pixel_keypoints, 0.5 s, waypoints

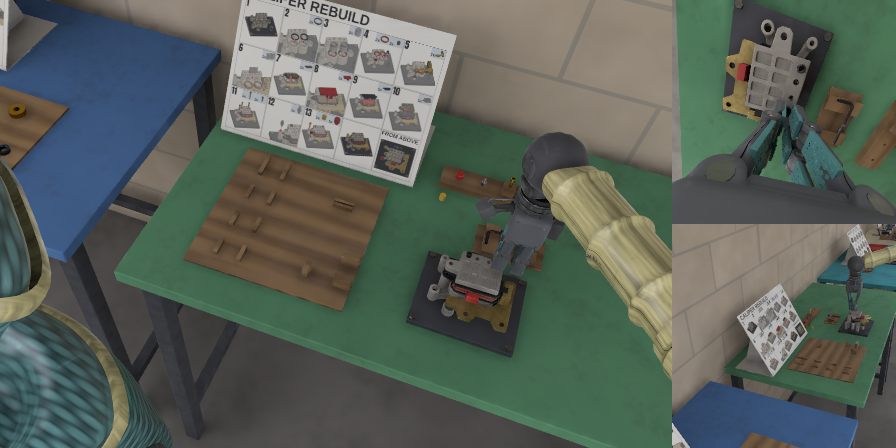R 288 60 1081, -6 62 78, 33 -73 60, 8. Base. Camera 971, 7 -62 -78

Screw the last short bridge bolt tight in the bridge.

R695485502671568498675539506 B500500500
